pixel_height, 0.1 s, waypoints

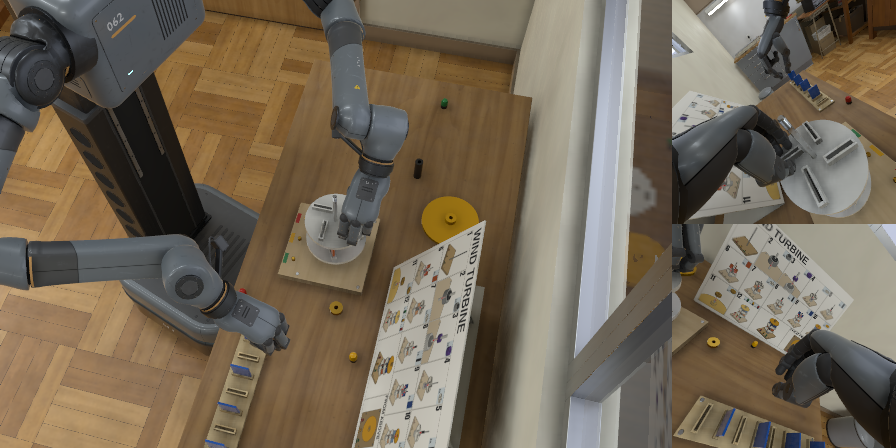R -149 1181 446, 2 100 -1, 92 -3 -38, 11, tips 17 33 124, 25 61 124, 6 61 125, -13 40 66. L 4 1189 668, -9 100 -3, 28 5 96, 15, tips 16 -31 123, 25 -64 125, 6 -63 125, -13 -42 57. Base. Camera 1337, -2 87 49, 100 2 0

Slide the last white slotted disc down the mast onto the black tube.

R266333157500500500501t500500500i500501500m500500500r500500500 L351226150500500500507t500505500i501498500m500498500r500501505 B500500499
